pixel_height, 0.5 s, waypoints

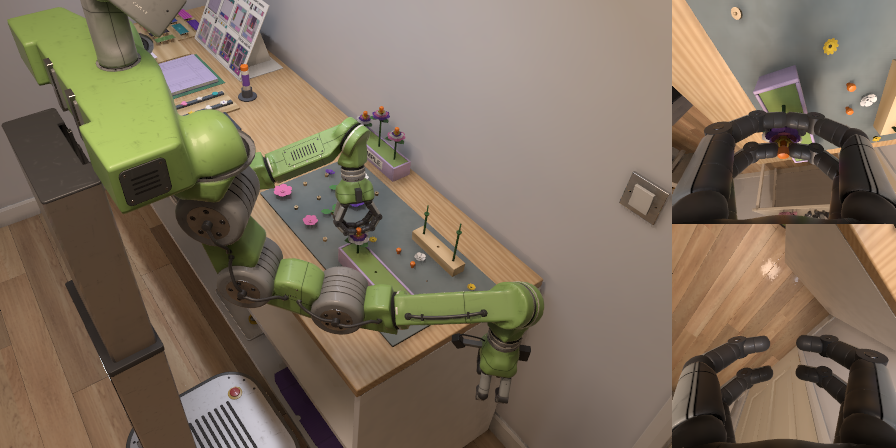R 311 1055 641, 0 100 0, 19 0 98, 25, tips 19 -21 131, 18 20 131, -18 20 131, -18 -20 131. L 58 1061 1079, 8 95 -31, 97 0 24, 0, tips 18 7 130, 18 -3 130, -18 -12 129, -18 12 129. Base. Camera 1180, 0 69 72, 100 0 0

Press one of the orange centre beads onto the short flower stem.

R488383125t500499500i500500500m500500500r500500500 L356233112500500500500t500491494i500514490m500514493r500487493 B500500500
